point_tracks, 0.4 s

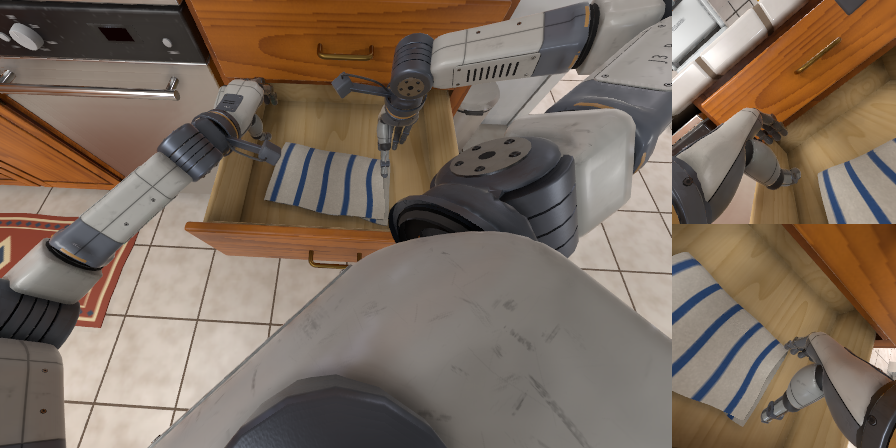R 109 -150 547, 2 72 69, 11 -69 71, 96, tips 15 -11 124, 21 106 124, 4 106 125, -13 106 122, -27 101 104. L -141 -222 504, 13 -14 98, -16 97 16, 55, tips 15 -12 124, 21 -82 126, 4 -81 125, -12 -82 121, -28 -84 109. Camera 1085, 0 -37 -93
0: (390.0, 100.3, 0.464)
1: (383.7, 170.8, 0.506)
2: (382.1, 145.3, 0.588)
3: (0.015, -0.011, 0.124)
4: (0.021, 0.106, 0.124)
5: (0.004, 0.106, 0.125)
6: (-0.013, 0.106, 0.122)
7: (-0.027, 0.101, 0.104)
10: (237.2, 94.5, 0.386)
11: (265.6, 135.1, 0.510)
12: (269.7, 97.9, 0.498)
13: (0.015, -0.012, 0.124)
14: (0.021, -0.082, 0.126)
15: (0.004, -0.081, 0.125)
16: (-0.012, -0.082, 0.121)
17: (-0.028, -0.084, 0.109)

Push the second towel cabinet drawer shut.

0: (396.8, 79.1, 0.418)
1: (388.6, 158.2, 0.466)
2: (385.5, 130.4, 0.545)
3: (0.015, -0.012, 0.123)
7: (-0.028, 0.104, 0.102)
10: (209.8, 138.0, 0.335)
11: (252.8, 161.9, 0.460)
12: (258.8, 120.9, 0.436)
13: (0.015, -0.013, 0.125)
14: (0.021, -0.082, 0.125)
